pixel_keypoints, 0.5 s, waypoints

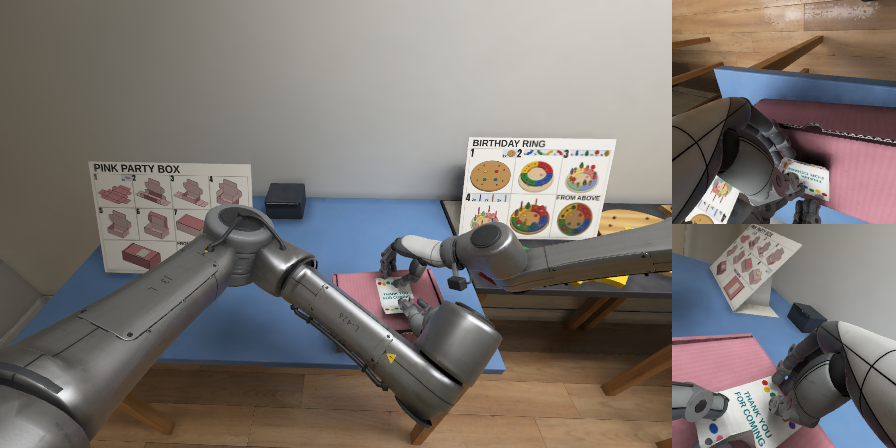R 130 123 655, -30 70 65, -66 -64 39, 13, tips 16 36 134, 25 65 135, 7 65 136, -11 65 132. L 147 172 582, -31 -25 92, -65 -64 -40, 16, tips 16 -35 134, 25 -67 136, 7 -67 135, -11 -67 131. Base. Head 0 41. Camera 1428, 0 -75 -66

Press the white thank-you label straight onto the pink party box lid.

R580529505561589502549570506t500499501i500500500 L610680500565616498576632502t500500500i499500500m500500500r500500500 B500500500
